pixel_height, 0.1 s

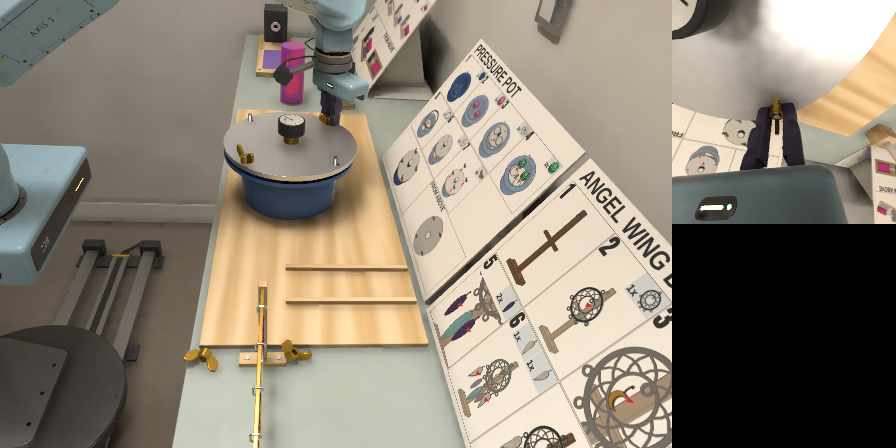R 20 415 875, 0 100 0, -65 0 76, 14. Base. Camera 549, 5 60 79, 100 -8 0

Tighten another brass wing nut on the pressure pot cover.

R327113134500516500486 B500500500
